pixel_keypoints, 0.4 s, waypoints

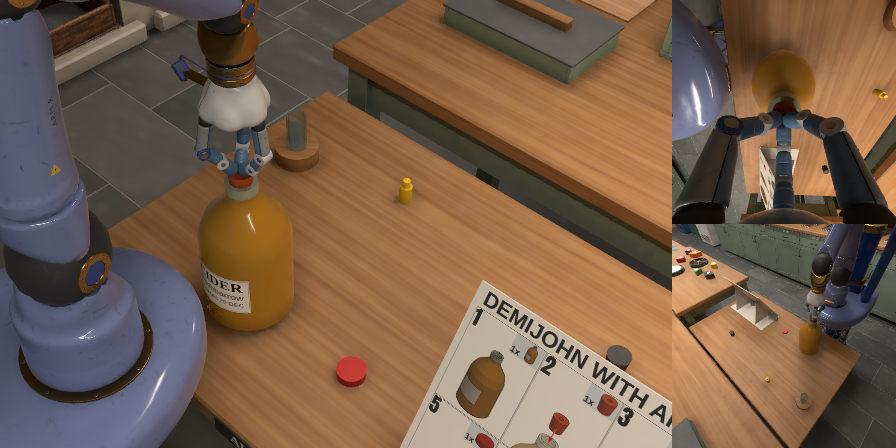R -128 -78 1202, -1 70 72, 92 -27 28, 1, tips 0 -10 143, 7 4 143, -7 4 143. Base. Camera 1080, 2 -70 -71

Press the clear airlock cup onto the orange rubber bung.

R397268491381389486427370497t500478503i522512504m479512504 B500500500
